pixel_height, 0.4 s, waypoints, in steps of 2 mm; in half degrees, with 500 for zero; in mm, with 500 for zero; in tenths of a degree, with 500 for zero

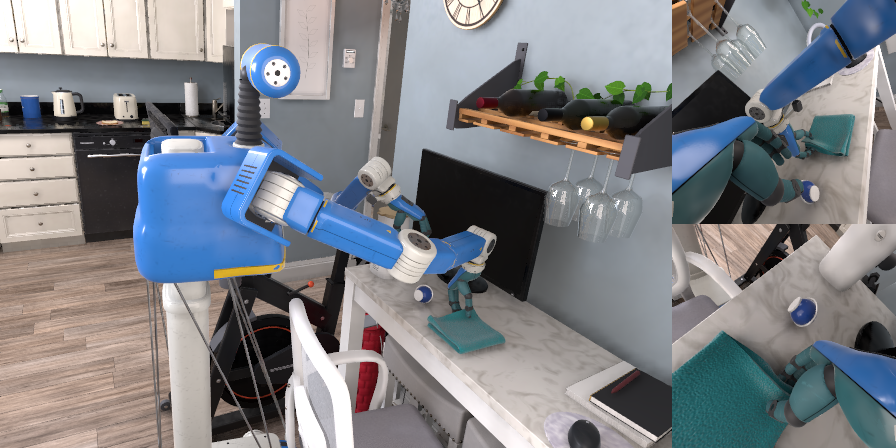R 415 711 1242, 19 87 -46, -34 50 80, 24, tips 15 27 124, 21 66 126, 4 66 125. L 246 521 1292, 9 100 -2, -98 9 16, 33, tips 15 -23 124, 21 -70 125, 4 -71 125. Base. Camera 1654, 2 35 94, 100 -6 0

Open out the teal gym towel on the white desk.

R463312471500500500484t500508501i500488500m500492500 L410241566500500500499i500501500m500500500 B500500500
